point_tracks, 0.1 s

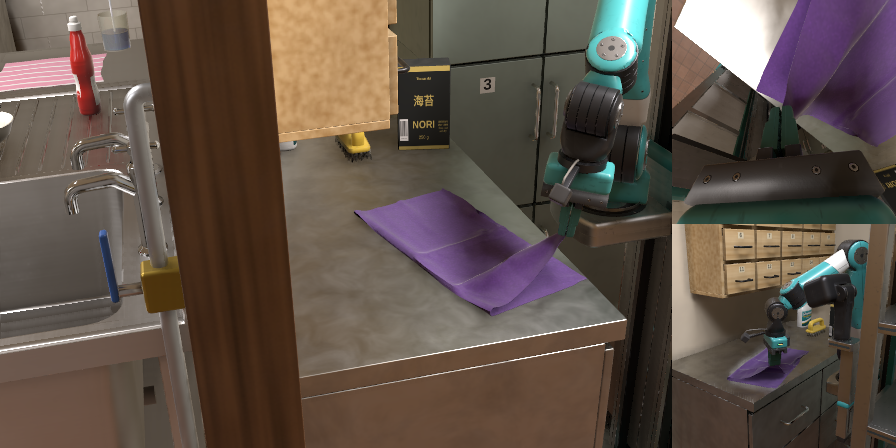R 353 0 1282, -5 86 50, -94 -21 26, 1. Camera 690, -5 -89 -46
0: (582.8, 151.7, 1.222)
1: (574.0, 224.6, 1.280)
2: (560.0, 221.7, 1.285)

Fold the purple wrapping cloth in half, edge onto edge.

0: (588.5, 167.7, 1.227)
1: (578.9, 239.4, 1.285)
2: (565.4, 236.6, 1.290)
